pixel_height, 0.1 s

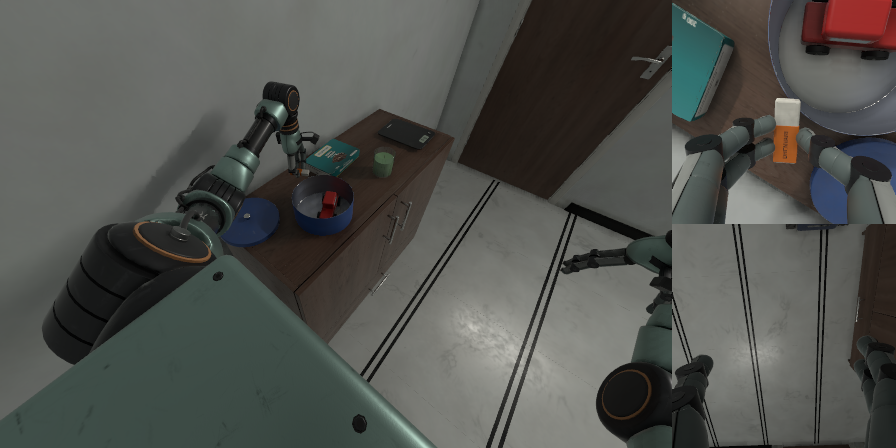R 572 486 226, 0 100 0, -76 0 65, 126, tips 0 -75 146, 12 74 147, -12 74 147. L -124 522 654, 6 100 6, -14 6 -99, 18, tips 0 20 145, 12 -15 146, -12 -15 147. Camera 638, 0 78 63, 100 0 0

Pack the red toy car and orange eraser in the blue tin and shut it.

R609285152500500500500 L301176121499503500485t500492497i500506498m500506498
